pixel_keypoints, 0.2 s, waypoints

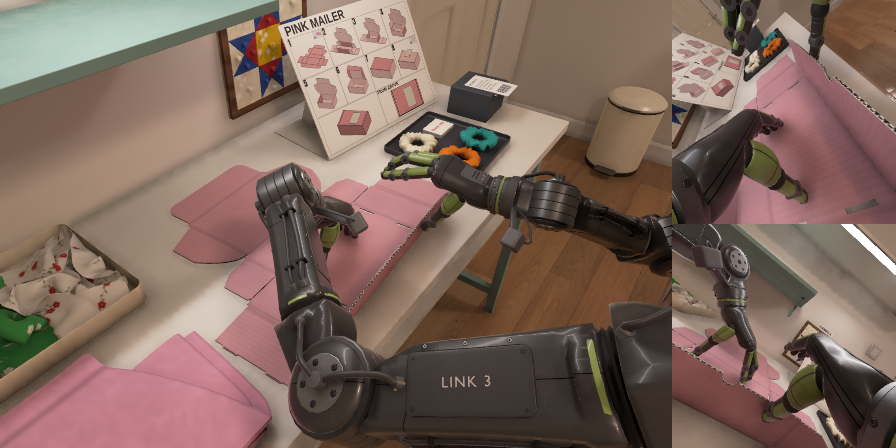R 123 -40 817, -63 31 71, -60 -77 -20, 96, tips 15 -8 124, 21 106 124, 4 106 125, -13 107 122, -28 104 102. L -1 49 851, 1 75 66, -51 57 -64, 96, tips 15 13 123, 21 -106 124, 4 -107 125, -12 -106 122, -28 -104 102. Base. Camera 596, 0 -77 -64

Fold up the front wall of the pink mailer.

R638433498596510498559429496t500496499i500500500m500500500r500500500l500500500 L498466506482575506514519502t500493502i500500500m500507501r500500500l500500500 B500500500
